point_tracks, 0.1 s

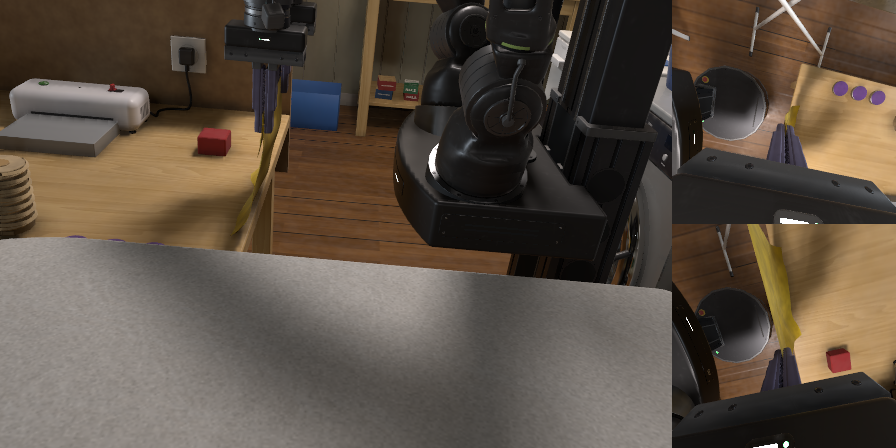R -100 -252 1114, -8 88 48, -100 -9 0, 2. L -108 -152 930, -8 87 48, -100 -9 0, 2. Camera 509, 7 -88 -48
0: (282.3, 15.2, 1.057)
1: (285.8, 84.5, 1.114)
2: (273.6, 83.3, 1.114)
10: (265.5, 41.7, 0.873)
11: (255.8, 121.6, 0.930)
12: (270.6, 123.0, 0.930)

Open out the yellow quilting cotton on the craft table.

0: (295.8, 14.4, 1.059)
1: (298.6, 83.6, 1.116)
2: (287.4, 82.6, 1.117)
10: (282.1, 40.7, 0.875)
11: (270.6, 120.5, 0.933)
12: (287.7, 122.0, 0.933)
